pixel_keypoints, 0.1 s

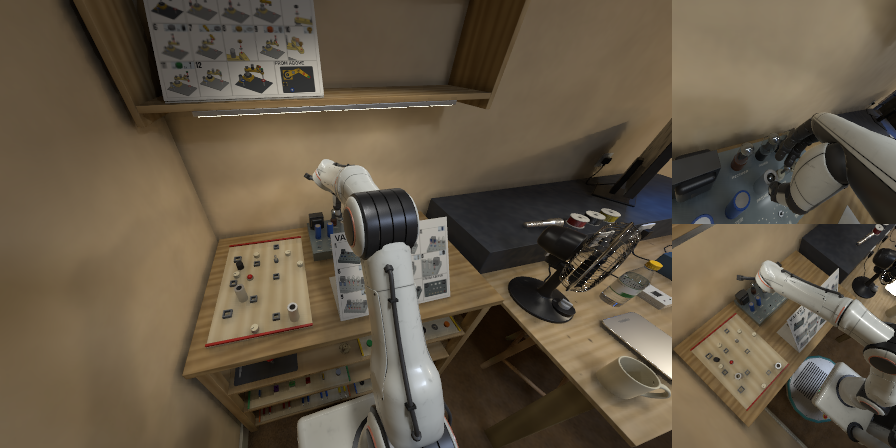R 38 -45 985, -2 74 67, 63 -51 58, 36, tips 22 38 177, 34 96 178, 9 95 178, -14 57 94, -31 56 84. Base. Camera 1545, 0 -79 -61

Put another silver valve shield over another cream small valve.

R508450491502491487511479496t500491500i500507500m500507500r500500500l500500500 B500500500
